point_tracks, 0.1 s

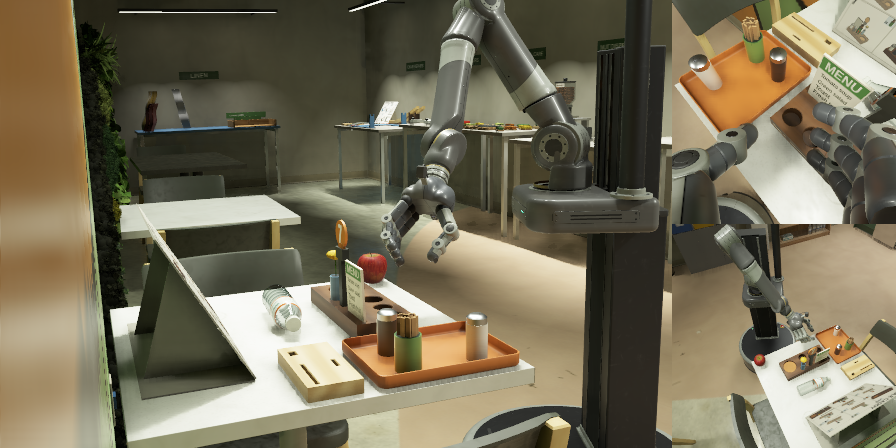R 164 55 1479, -29 83 -48, -90 -6 44, 58, tips 0 -42 176, 30 39 178, 0 40 178, -30 39 178. Base. Camera 1214, -3 -98 -18
0: (426.9, 202.5, 1.536)
1: (431.9, 251.1, 1.461)
2: (396.3, 248.4, 1.496)
3: (0.000, -0.042, 0.176)
4: (0.030, 0.039, 0.178)
5: (0.000, 0.040, 0.178)
6: (-0.030, 0.039, 0.178)
base: (0.000, 0.000, 0.000)

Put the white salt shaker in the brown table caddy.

0: (439.6, 206.9, 1.500)
1: (444.6, 257.4, 1.426)
2: (408.0, 254.2, 1.462)
6: (-0.030, 0.040, 0.178)
